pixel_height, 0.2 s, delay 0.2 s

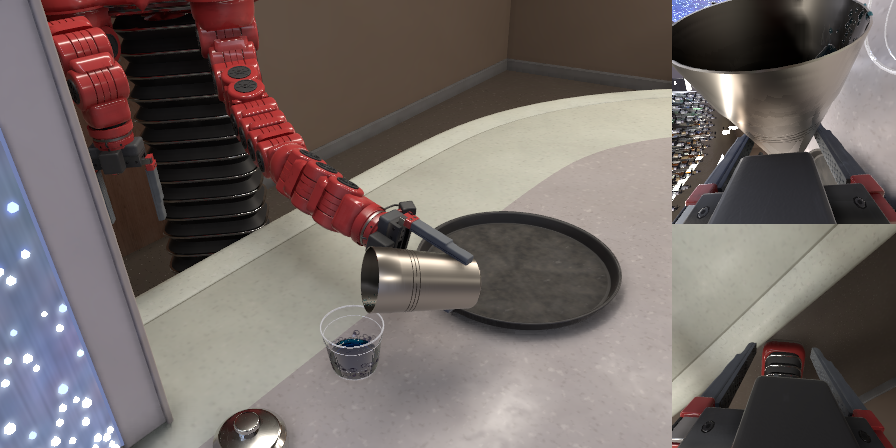R -391 478 888, 0 100 0, -100 0 -2, 80. L 131 499 665, 69 21 -69, -24 97 5, 77. Camera 626, -4 51 86, 100 7 0

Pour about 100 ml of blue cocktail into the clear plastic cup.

R134213148500500500500 L452278129500500500490
